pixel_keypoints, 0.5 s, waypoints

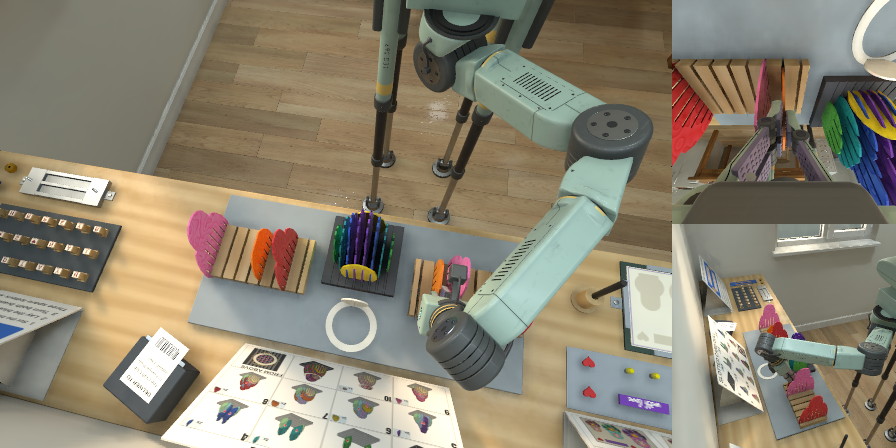R 187 137 717, 13 -6 99, -98 -17 12, 3. Camera 1650, -6 -38 -92

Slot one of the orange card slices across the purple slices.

R633622303603591342593596336
